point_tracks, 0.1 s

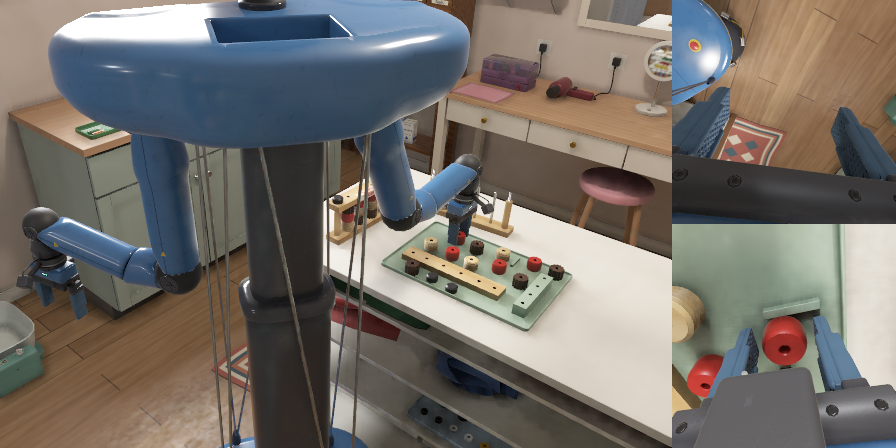R 361 35 1768, -1 86 52, 66 -38 65, 54. L -638 192 1407, -2 85 52, -90 -23 36, 94. Base. Camera 1768, 2 -85 -52
0: (462.4, 199.3, 1.705)
1: (450.7, 239.9, 1.744)
2: (463.8, 230.0, 1.792)
10: (51.4, 262.9, 1.344)
11: (45.4, 298.0, 1.427)
12: (81.5, 311.7, 1.386)
base: (0.000, 0.000, 0.000)

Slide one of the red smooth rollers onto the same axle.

0: (462.5, 199.5, 1.706)
1: (454.4, 237.4, 1.757)
2: (460.4, 232.9, 1.779)
10: (51.2, 263.0, 1.344)
11: (45.3, 298.1, 1.427)
12: (81.3, 311.8, 1.386)
